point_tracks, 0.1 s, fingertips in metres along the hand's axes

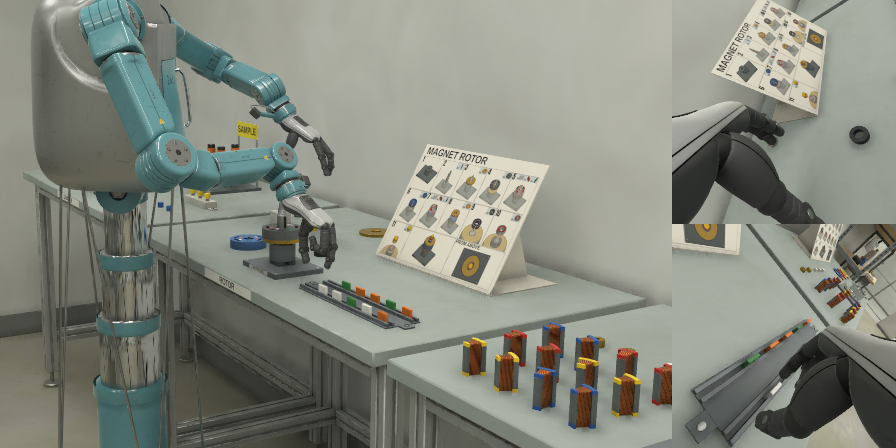R -40 75 2039, -1 98 20, 73 15 -67, 30, tips 16 16 125, 15 77 125, 6 43 74. L -77 -136 2455, -1 98 20, -95 -7 31, 96, tips 15 12 123, 22 -105 124, 4 -106 126. Base. Camera 551, 1 -98 -20
0: (316.2, 202.2, 2.015)
1: (307.4, 256.8, 2.056)
2: (324.4, 260.9, 2.023)
3 thumb: (0.016, 0.016, 0.125)
4 index: (0.015, 0.077, 0.125)
5 middle: (0.006, 0.043, 0.074)
10: (304.3, 120.9, 2.431)
11: (282.6, 167.6, 2.473)
12: (326.1, 170.1, 2.437)
13 thumb: (0.015, 0.012, 0.123)
14 index: (0.022, -0.105, 0.124)
15 middle: (0.004, -0.106, 0.126)
base: (0.000, 0.000, 0.000)

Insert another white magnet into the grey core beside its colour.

0: (320.9, 208.9, 1.990)
1: (313.9, 263.7, 2.034)
2: (327.1, 268.7, 1.995)
5 middle: (0.006, 0.044, 0.074)
10: (304.2, 121.0, 2.431)
11: (282.5, 167.6, 2.473)
12: (326.0, 170.1, 2.437)
15 middle: (0.004, -0.105, 0.126)
